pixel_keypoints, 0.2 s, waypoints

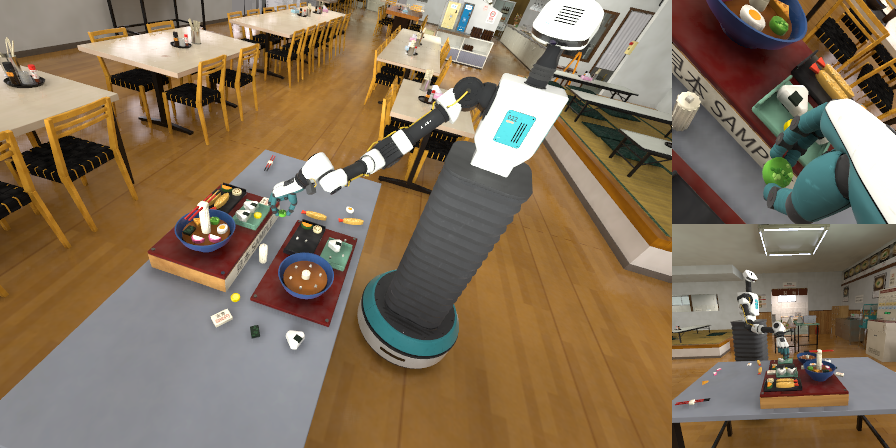R -189 -43 1099, -17 75 64, -99 -12 -12, 22, tips 14 27 124, 24 64 125, 6 65 125, -10 42 56, -22 42 51. Base. Camera 1602, 17 -75 -64

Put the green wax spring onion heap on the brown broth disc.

R448438499450482499442480500t501517495i498491497m500492497r500500500l500500500 B523505491
